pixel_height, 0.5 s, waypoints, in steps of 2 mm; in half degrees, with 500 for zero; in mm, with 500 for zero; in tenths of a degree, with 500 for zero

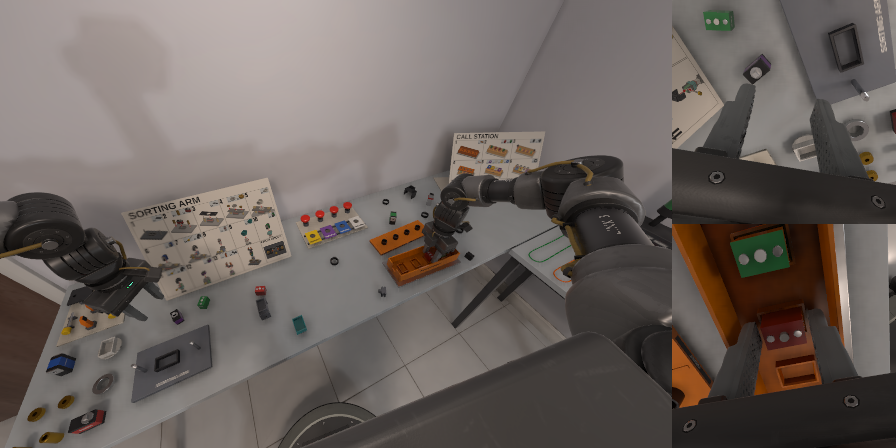R 342 666 504, 0 100 0, 37 0 -93, 38. L -456 537 252, 0 100 0, -18 0 -98, 45. Base. Camera 1455, 0 71 70, 100 0 0

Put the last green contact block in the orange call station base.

R435243425500500499500 L192290417500475500500
